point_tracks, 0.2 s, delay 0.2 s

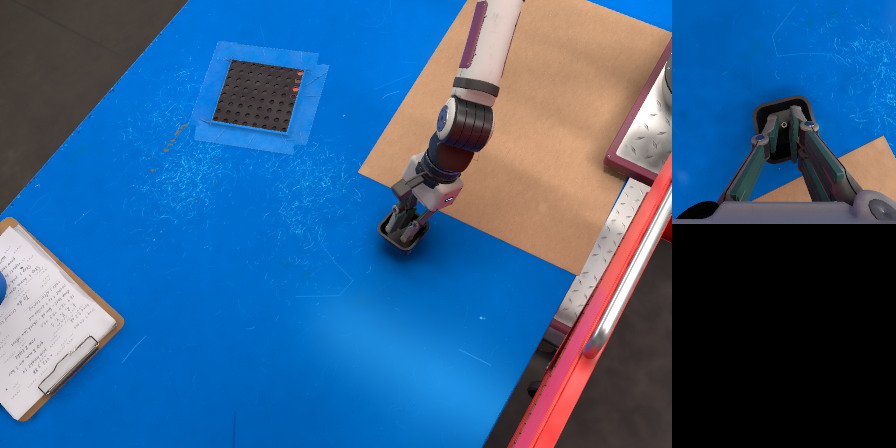R 115 6 1432, -31 62 72, -57 -73 38, 14. Camera 1335, -5 -45 -89
0: (431.3, 179.5, 1.346)
1: (409.5, 233.9, 1.426)
2: (397.5, 219.3, 1.439)

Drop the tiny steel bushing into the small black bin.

0: (438.3, 160.7, 1.306)
1: (415.6, 217.6, 1.386)
2: (403.1, 202.8, 1.399)
